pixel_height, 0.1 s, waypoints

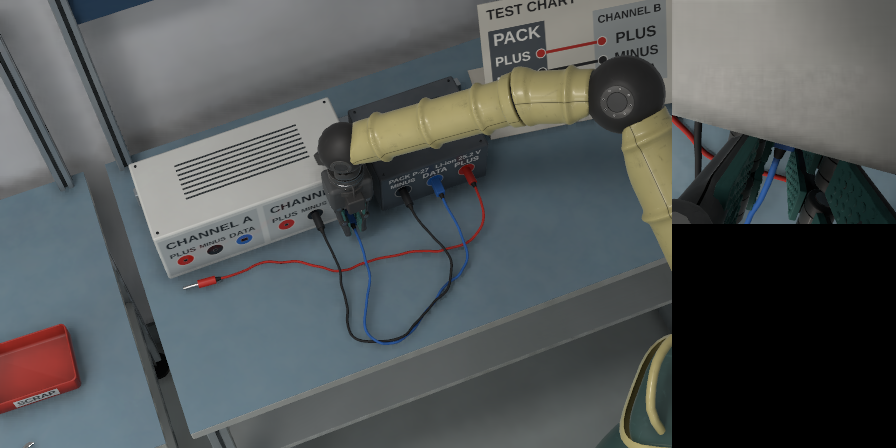R -98 1785 1090, 0 100 0, 94 0 35, 16. Camera 1850, -6 85 52, 100 7 0

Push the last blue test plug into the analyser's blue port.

R349214065500500500484
